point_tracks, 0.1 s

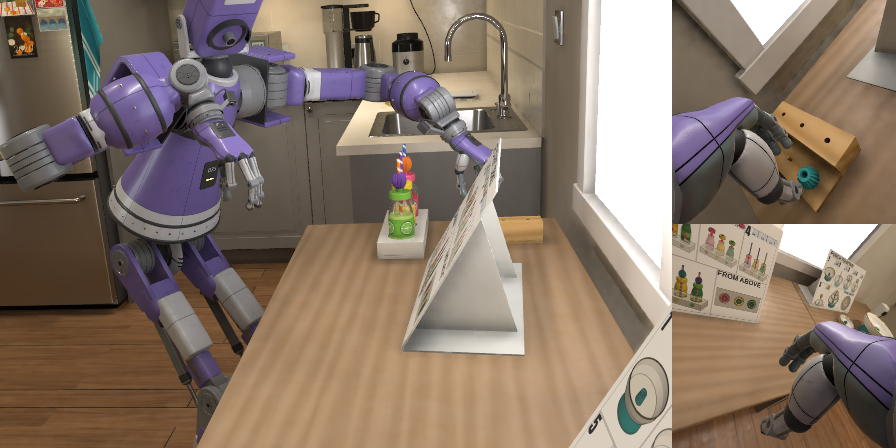R -169 -47 1334, 6 96 29, 65 18 -74, 67, tips 15 6 125, 24 88 126, 7 88 125, -10 40 66. L 324 -72 1759, 4 95 30, -86 -12 49, 43, tips 15 -18 125, 24 -75 125, 6 -76 125, -10 -40 66. Base. Camera 548, -6 -96 -28
0: (231.9, 128.7, 1.299)
1: (225.2, 192.7, 1.366)
2: (252.8, 200.4, 1.302)
3: (0.015, 0.006, 0.125)
4: (0.024, 0.088, 0.126)
5: (0.007, 0.088, 0.125)
6: (-0.010, 0.040, 0.066)
10: (475.7, 140.6, 1.724)
11: (462.1, 190.4, 1.775)
12: (487.9, 193.0, 1.744)
13: (0.015, -0.018, 0.125)
14: (0.024, -0.075, 0.125)
15: (0.006, -0.076, 0.125)
16: (-0.010, -0.040, 0.066)
base: (0.000, 0.000, 0.000)

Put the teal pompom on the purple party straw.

0: (231.7, 128.7, 1.299)
1: (225.0, 192.7, 1.366)
2: (252.7, 200.5, 1.302)
10: (475.7, 148.4, 1.730)
11: (462.3, 197.9, 1.781)
12: (488.1, 200.5, 1.750)
13: (0.014, -0.017, 0.125)
14: (0.024, -0.076, 0.125)
15: (0.006, -0.075, 0.125)
